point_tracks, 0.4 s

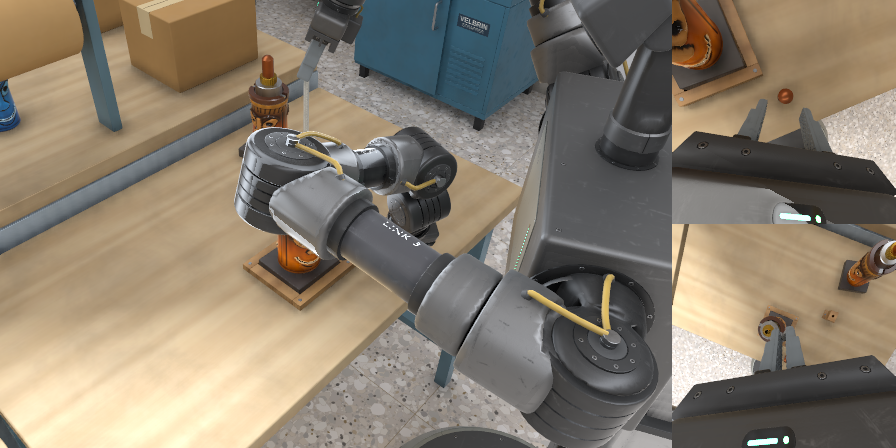R -47 -243 969, -40 64 65, 13 -66 74, 7. L 96 55 1108, -13 41 90, 97 -14 21, 46. Base. Camera 860, 4 -74 -67
0: (336.2, 1.8, 0.891)
1: (304.0, 72.9, 0.959)
2: (306.8, 64.6, 0.980)
10: (403.8, 226.4, 1.000)
11: (405.6, 250.6, 1.115)
12: (370.6, 256.1, 1.101)
base: (0.000, 0.000, 0.000)

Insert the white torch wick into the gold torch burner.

0: (330.3, 17.7, 0.853)
1: (297.8, 91.4, 0.919)
2: (298.5, 84.7, 0.934)
10: (404.4, 226.7, 1.006)
11: (406.1, 251.1, 1.121)
12: (371.3, 256.7, 1.108)
